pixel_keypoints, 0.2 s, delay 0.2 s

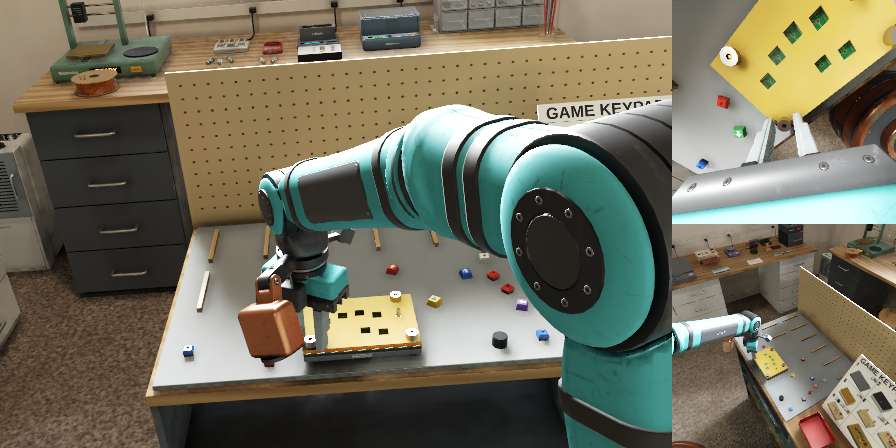R -37 163 1001, 6 87 49, 89 18 -42, 26. Base. Camera 1412, -6 -87 -49

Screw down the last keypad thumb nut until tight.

R466563500459672487488664513 B500500500
